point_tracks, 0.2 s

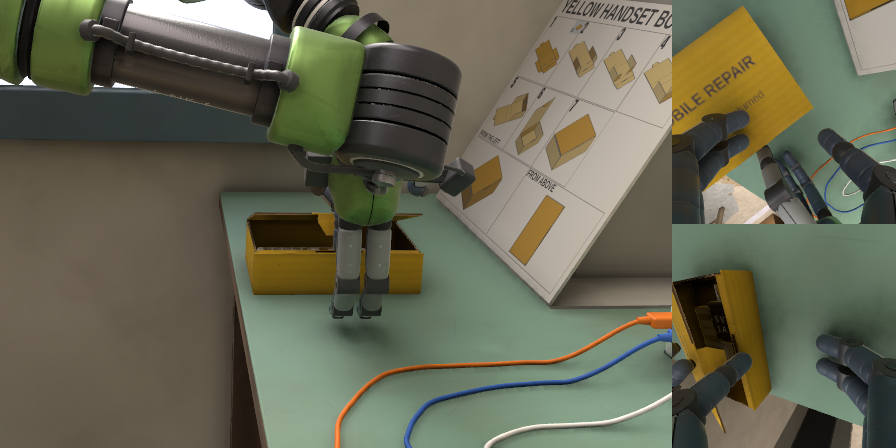R 11 40 866, -10 72 69, 10 69 -71, 56, tips 0 -37 146, 12 36 147, -12 36 146. L 38 -34 922, 22 97 9, 83 -14 -53, 60, tips 0 39 146, 12 -38 147, -12 -38 147. Base. Camera 293, 4 -97 -25
0: (364.7, 162.3, 0.784)
1: (342.8, 237.9, 0.894)
2: (352.3, 303.5, 0.839)
3: (0.000, -0.037, 0.146)
4: (0.012, 0.036, 0.147)
5: (-0.012, 0.036, 0.146)
10: (347.7, 54.3, 0.912)
11: (415.7, 177.8, 0.901)
12: (339.9, 192.1, 0.943)
13: (0.000, 0.039, 0.146)
14: (0.012, -0.038, 0.147)
15: (-0.012, -0.038, 0.147)
base: (0.000, 0.000, 0.000)

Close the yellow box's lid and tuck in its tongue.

0: (365.0, 159.5, 0.791)
1: (341.9, 235.8, 0.900)
2: (351.9, 300.3, 0.845)
10: (347.4, 56.2, 0.911)
11: (415.5, 179.6, 0.901)
12: (339.6, 193.9, 0.943)
15: (-0.012, -0.039, 0.147)
